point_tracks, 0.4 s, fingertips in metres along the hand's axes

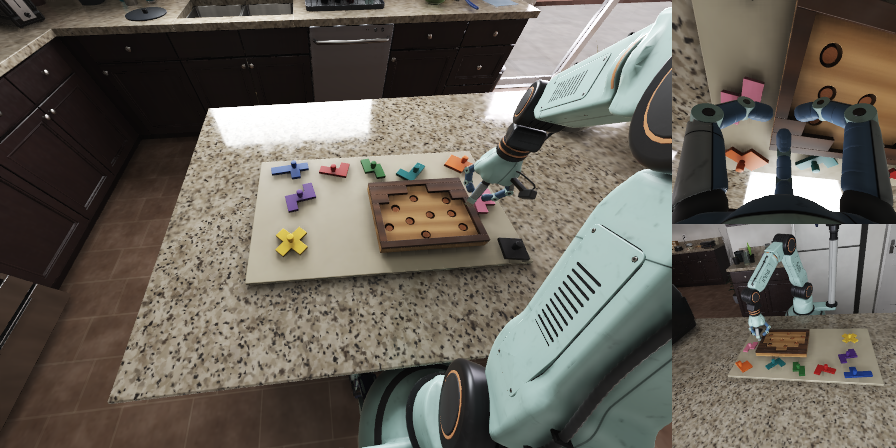R 371 -71 619, 0 54 84, -97 -21 13, 28, tips 0 -22 133, 19 11 133, -19 11 132. Base. Camera 554, 0 -54 -84
0: (500.6, 162.5, 0.518)
1: (482.7, 198.2, 0.616)
2: (464.1, 194.8, 0.622)
3 thumb: (0.000, -0.022, 0.133)
4 index: (0.019, 0.011, 0.133)
5 middle: (-0.019, 0.011, 0.132)
base: (0.000, 0.000, 0.000)

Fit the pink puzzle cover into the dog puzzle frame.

0: (516.3, 158.1, 0.546)
1: (497.2, 192.9, 0.643)
2: (479.1, 189.9, 0.649)
3 thumb: (0.000, -0.021, 0.133)
5 middle: (-0.018, 0.010, 0.132)
